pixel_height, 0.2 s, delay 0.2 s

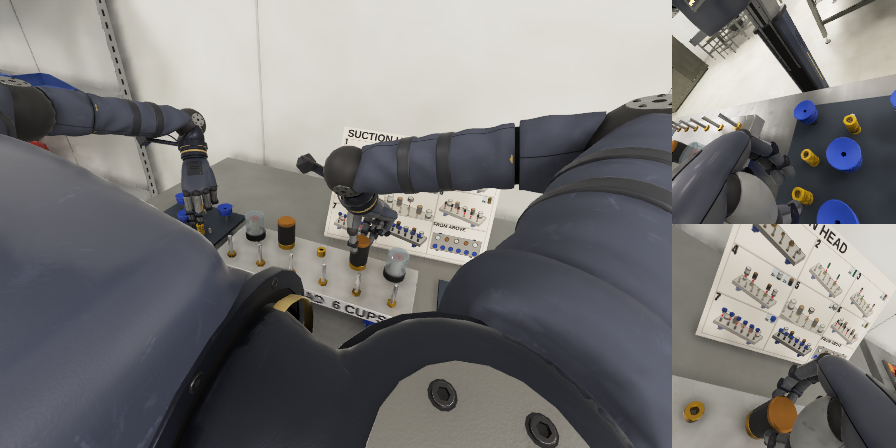R 84 374 501, -1 100 1, 62 0 78, 30, tips 15 23 124, 25 67 126, 6 68 125, -10 43 56, -22 42 51. L -314 431 644, 0 100 0, -36 0 93, 24, tips 15 -27 124, 23 -66 126, 6 -66 125, -10 -40 66, -21 -39 59. Base. Camera 489, 5 55 83, 100 -8 0

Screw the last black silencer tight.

R360242114498612499485t503520495i498487496m499490496r500500500l501499501 L196214058500500500501t500500500i500500500m500500500r500500500l501500499 B500500500
